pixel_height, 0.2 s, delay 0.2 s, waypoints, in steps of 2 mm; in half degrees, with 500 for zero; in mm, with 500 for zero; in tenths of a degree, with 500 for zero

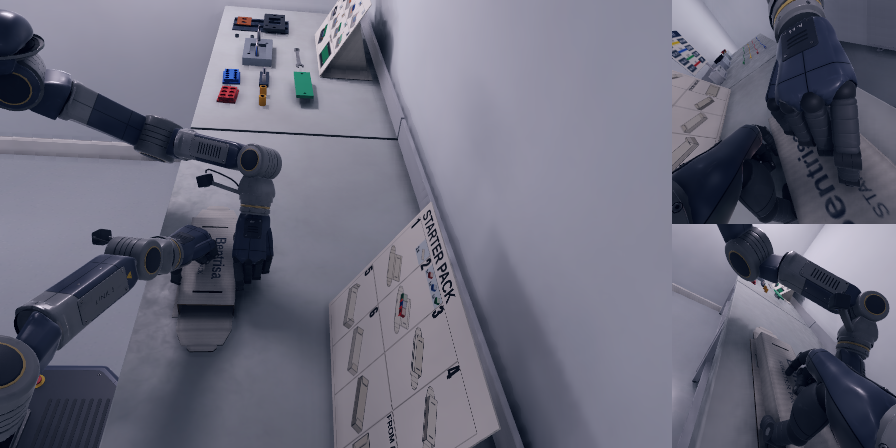R -207 754 801, 11 95 30, 36 -32 88, 44, tips 22 7 120, 14 89 121, 6 44 75, -10 40 66, -22 39 60. L -116 777 794, -10 99 -1, -10 0 100, 26, tips 16 -18 107, 16 -75 108, 7 -43 75, -10 -40 67, -22 -39 60. Base. Camera 1634, 6 61 79, 99 -10 0

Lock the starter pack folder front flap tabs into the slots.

R194266437495502501484t491506499i501496502m500500500r500500501l500500500 L236278428500500500501t507501501i500499500m499500500r500501499l500500500 B500500500
